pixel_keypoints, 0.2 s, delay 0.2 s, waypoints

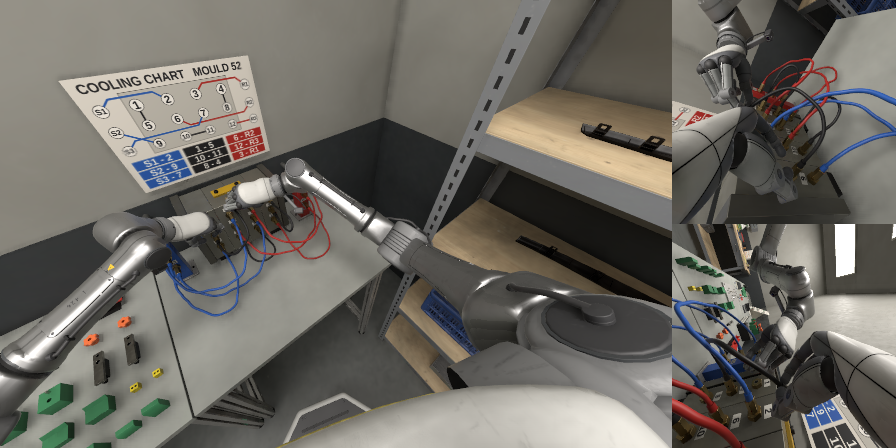R -313 -48 686, -77 25 59, -57 16 -81, 0, tips 18 39 123, 19 61 124, 7 49 69, -11 46 61. L -391 43 692, -22 33 92, -76 54 -37, 7, tips 17 -34 122, 18 -68 124, 7 -47 80, -11 -43 71. Base. Camera 712, 0 -69 -73

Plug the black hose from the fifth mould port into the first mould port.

R419456499401475500395476500t501506498i501494497m500500500r500500500 L344503440358522455364517450t500501500i500500500m500500500r500500501 B500500500
